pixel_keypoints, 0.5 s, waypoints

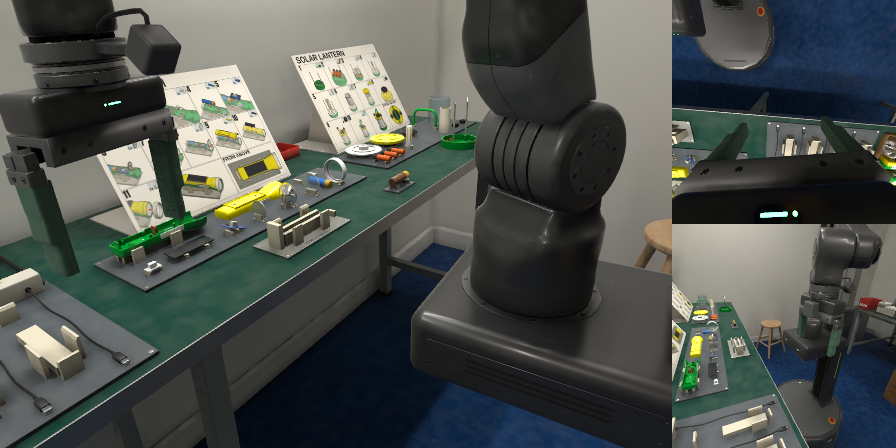R -182 4 402, 5 91 41, -45 39 -80, 105. Base. Camera 370, -5 -91 -41

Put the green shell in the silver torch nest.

R271315860306450770285488886 B500500500
